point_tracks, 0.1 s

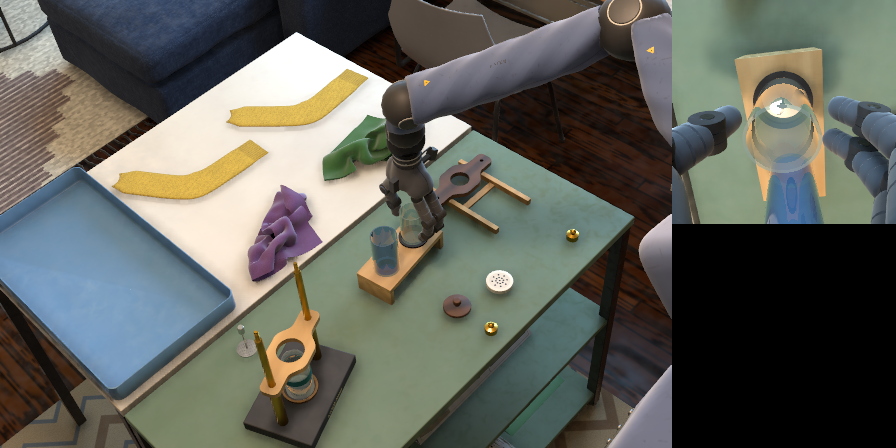R 165 -10 1978, 11 67 73, 67 50 -56, 71, tips 0 -48 176, 15 46 178, -15 46 178. Camera 1576, -11 -67 -73
0: (408.0, 179.3, 1.889)
1: (396.2, 208.0, 2.003)
2: (426.1, 228.8, 1.952)
3: (0.000, -0.048, 0.176)
4: (0.015, 0.046, 0.178)
5: (-0.015, 0.046, 0.178)

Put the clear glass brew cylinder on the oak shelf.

0: (407.9, 179.0, 1.890)
1: (396.8, 208.3, 2.002)
2: (425.2, 228.0, 1.954)
3: (0.000, -0.044, 0.176)
4: (0.015, 0.042, 0.178)
5: (-0.015, 0.042, 0.178)
